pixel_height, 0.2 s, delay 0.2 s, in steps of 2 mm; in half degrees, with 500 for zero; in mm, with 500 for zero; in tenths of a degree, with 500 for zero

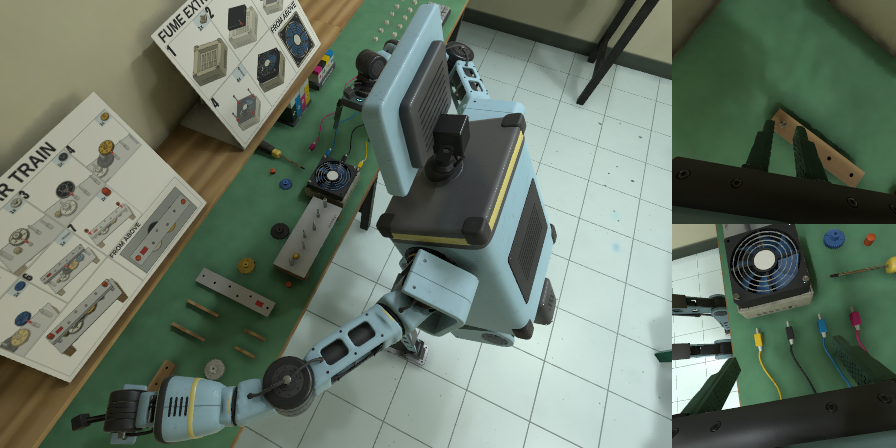R 55 988 877, -23 86 -45, -90 -1 44, 110. L -473 1031 58, -38 93 1, 2 0 100, 24. Base. Camera 1892, 0 88 48, 100 0 0

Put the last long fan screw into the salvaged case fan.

R352130452 L130415428 B500500500
